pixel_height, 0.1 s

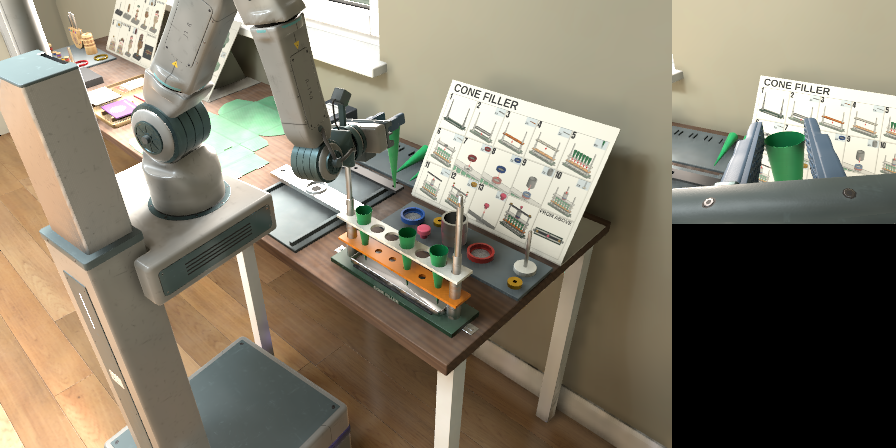R 69 501 1043, 60 9 79, 79 -18 -58, 34. Base. Camera 832, -4 58 81, 100 7 0

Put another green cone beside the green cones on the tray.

R380140307518499501496 B500500500
